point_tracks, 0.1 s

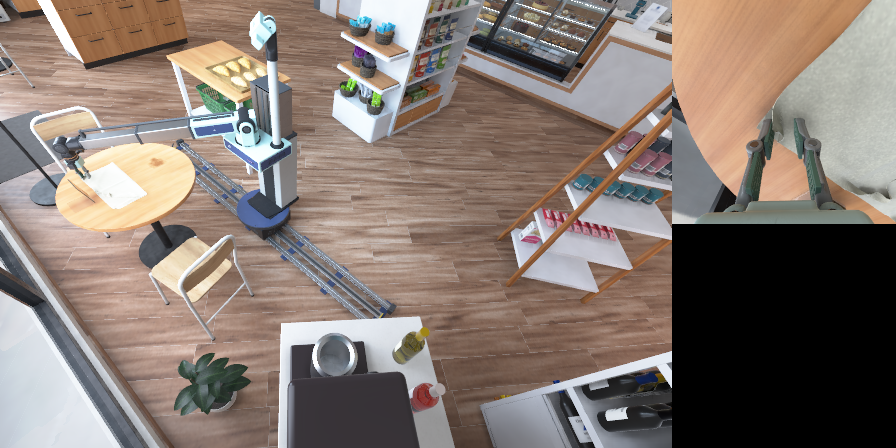R -1533 -294 1807, -11 61 78, 99 -2 15, 26. Base. Camera 1411, 11 -62 -78
0: (72.7, 159.6, 1.713)
1: (80.0, 174.9, 1.803)
2: (88.3, 174.9, 1.810)
base: (0.000, 0.000, 0.000)

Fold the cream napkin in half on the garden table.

0: (69.8, 159.7, 1.711)
1: (77.3, 175.1, 1.802)
2: (85.6, 175.1, 1.808)
